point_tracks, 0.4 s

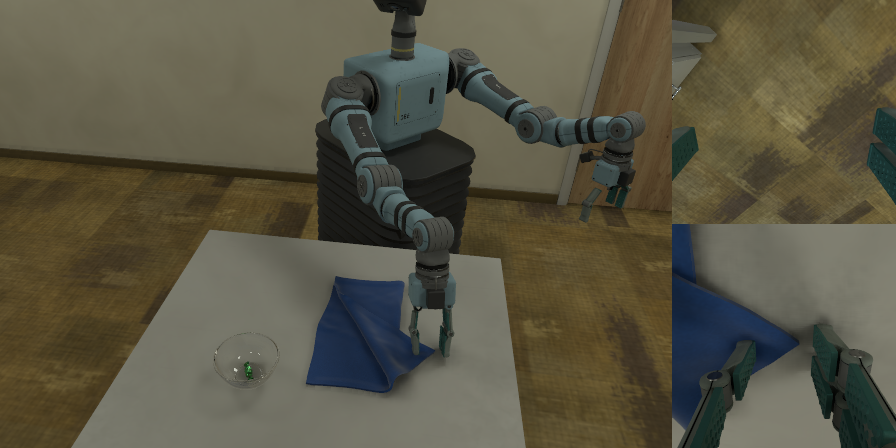R 188 240 1104, 3 95 30, 100 -3 2, 44. L 658 -29 1385, 0 83 56, 81 -32 48, 120. Camera 834, 0 -83 -55
0: (430.7, 288.1, 1.068)
1: (413.2, 343.9, 1.104)
2: (445.0, 342.7, 1.105)
10: (611.5, 169.1, 1.319)
11: (614.0, 203.1, 1.419)
12: (581.3, 220.5, 1.352)

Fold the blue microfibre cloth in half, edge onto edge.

0: (430.3, 289.8, 1.069)
1: (414.5, 345.4, 1.105)
2: (441.9, 344.5, 1.106)
10: (611.5, 169.1, 1.319)
11: (614.0, 203.2, 1.419)
12: (581.3, 220.5, 1.351)
